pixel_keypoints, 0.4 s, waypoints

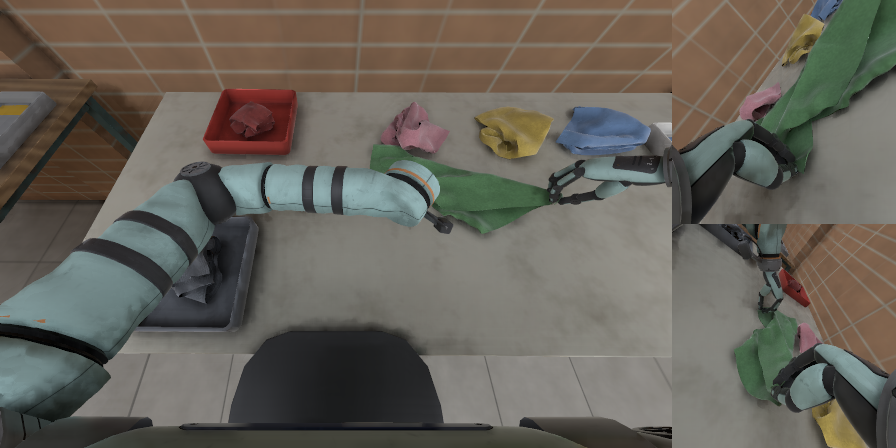R 408 -45 410, 0 45 89, -77 -57 29, 0, tips 13 36 102, 17 48 104, 3 48 104. L 142 -49 509, 2 41 91, -34 86 -38, 0, tips 14 -35 103, 18 -47 104, 4 -48 104. Base. Head 0 49. Camera 446, 0 -46 -89

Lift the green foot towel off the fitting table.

R802388500t501510496i500492497m500498499 L583400435t501490496i500508497m500502499 B500500500
